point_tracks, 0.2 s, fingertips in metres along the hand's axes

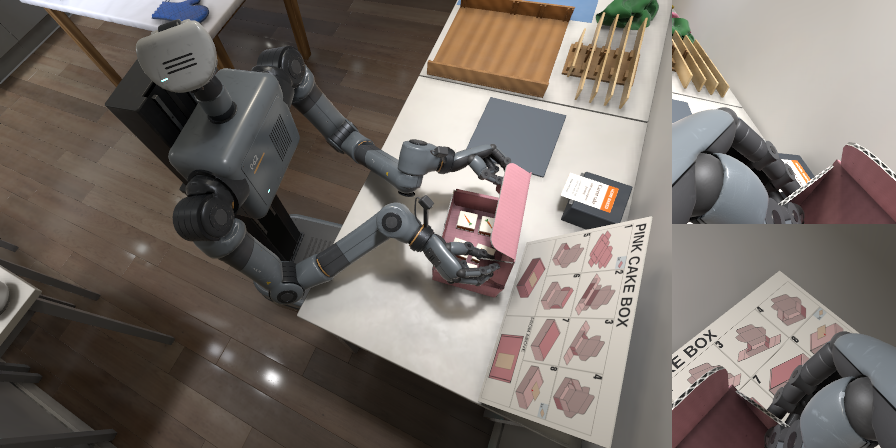R 327 82 783, 99 3 15, 4 89 -45, 2, tips 17 39 123, 24 58 126, 6 57 125, -14 43 56. L 402 -105 863, 72 69 -12, -70 69 -19, 2, tips 18 -38 122, 24 -57 125, 6 -56 126, -13 -42 56. Base. Camera 1768, -17 -43 -89
0: (434.7, 260.6, 0.765)
1: (486.8, 256.8, 0.788)
2: (489.2, 266.3, 0.778)
3 thumb: (0.017, 0.039, 0.123)
4 index: (0.024, 0.058, 0.126)
5 middle: (0.006, 0.057, 0.125)
6 ring: (-0.014, 0.043, 0.056)
10: (467.2, 144.4, 0.877)
11: (503.1, 181.3, 0.861)
12: (508.8, 175.0, 0.865)
13 thumb: (0.018, -0.038, 0.122)
14 index: (0.024, -0.057, 0.125)
15 middle: (0.006, -0.056, 0.126)
16 ring: (-0.013, -0.042, 0.056)
base: (0.000, 0.000, 0.000)

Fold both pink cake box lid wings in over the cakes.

0: (422.8, 262.7, 0.799)
1: (472.8, 255.2, 0.822)
2: (475.3, 263.5, 0.812)
3 thumb: (0.019, 0.052, 0.118)
4 index: (0.023, 0.045, 0.121)
5 middle: (0.006, 0.046, 0.120)
6 ring: (-0.013, 0.043, 0.056)
10: (455.9, 149.6, 0.909)
11: (488.4, 186.8, 0.888)
12: (494.0, 181.6, 0.891)
13 thumb: (0.018, -0.050, 0.118)
14 index: (0.024, -0.047, 0.122)
15 middle: (0.006, -0.042, 0.120)
